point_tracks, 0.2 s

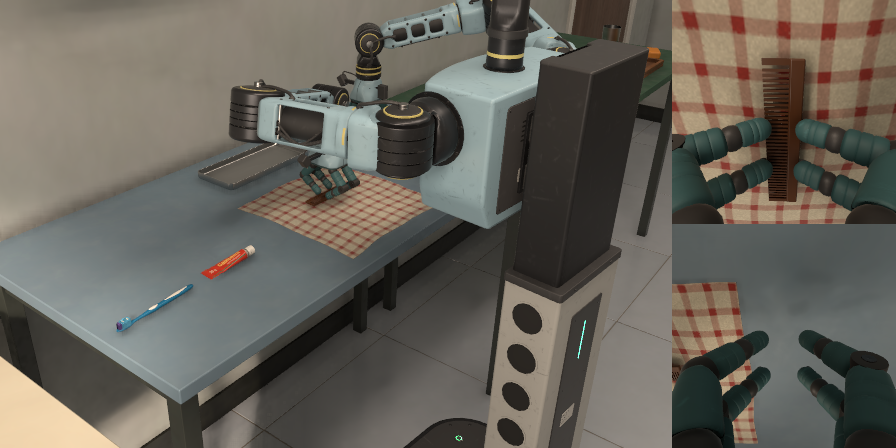R 76 -223 1775, 0 89 46, 65 -36 67, 24, tips 19 -20 131, 19 20 131, -19 20 131, -19 -20 131. L -16 -59 1627, 0 88 47, -76 -30 57, 16, tips 19 15 108, 19 -17 109, -19 -17 109, -19 16 108. Base. Camera 715, 0 -88 -47
0: (367.3, 82.0, 1.719)
1: (360.8, 133.0, 1.760)
2: (372.1, 128.0, 1.789)
3: (0.019, -0.020, 0.131)
4: (0.019, 0.020, 0.131)
5: (-0.019, 0.020, 0.131)
6: (-0.019, -0.020, 0.131)
10: (327.8, 145.6, 1.571)
11: (321.7, 194.0, 1.637)
12: (334.0, 198.6, 1.617)
13: (0.019, 0.015, 0.108)
14: (0.019, -0.017, 0.109)
15: (-0.019, -0.017, 0.109)
16: (-0.019, 0.016, 0.108)
base: (0.000, 0.000, 0.000)

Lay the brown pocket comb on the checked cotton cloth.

0: (367.3, 81.9, 1.719)
1: (360.9, 132.9, 1.760)
2: (372.1, 128.0, 1.789)
4: (0.019, 0.020, 0.132)
5: (-0.019, 0.020, 0.132)
10: (328.1, 149.9, 1.575)
11: (324.4, 198.8, 1.637)
12: (331.6, 201.6, 1.625)
13: (0.019, 0.013, 0.106)
14: (0.019, -0.012, 0.106)
15: (-0.019, -0.012, 0.106)
16: (-0.019, 0.012, 0.106)
